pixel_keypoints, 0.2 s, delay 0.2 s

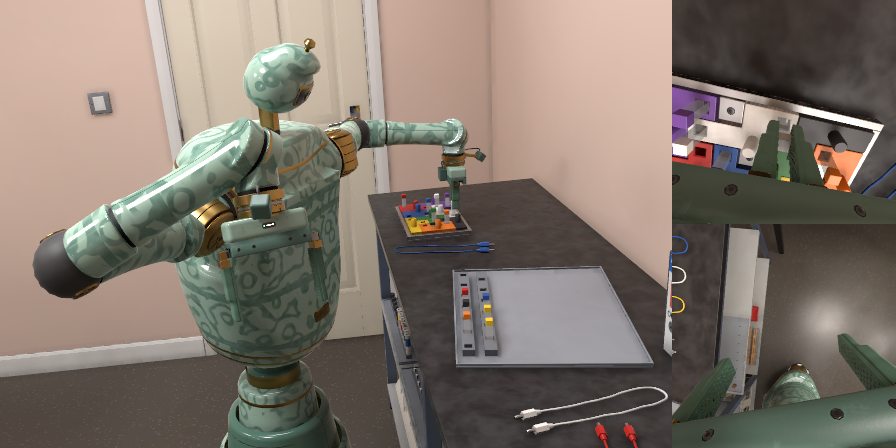R -76 106 938, 19 98 4, -92 20 -33, 110. L 350 -59 2023, 8 94 33, 6 33 -94, 12. Base. Camera 702, -9 -94 -33

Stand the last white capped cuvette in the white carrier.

R426486500 L616412501618472504617469498 B500500500
